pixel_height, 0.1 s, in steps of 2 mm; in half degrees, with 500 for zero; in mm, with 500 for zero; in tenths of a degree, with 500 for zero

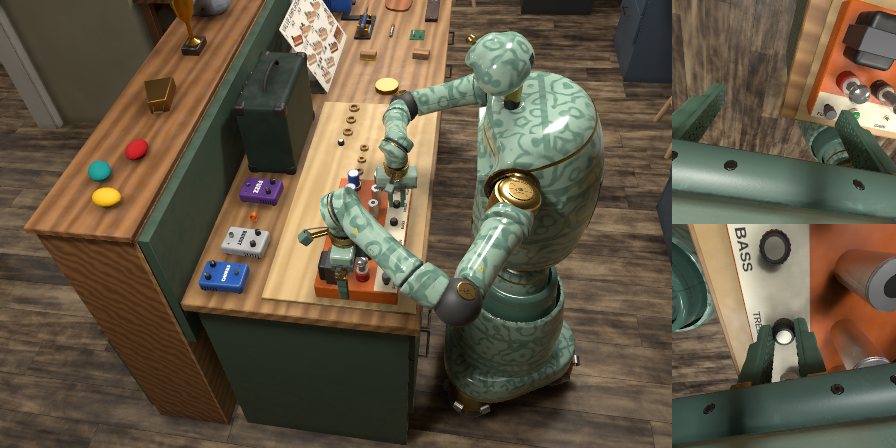R 77 1192 1185, 0 100 0, -100 0 4, 21. L -57 1036 814, 0 100 0, 18 0 98, 110. Base. Camera 2079, -6 73 68, 100 8 0

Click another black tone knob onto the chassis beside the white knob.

R396202443500500500518 L348272521 B500500500
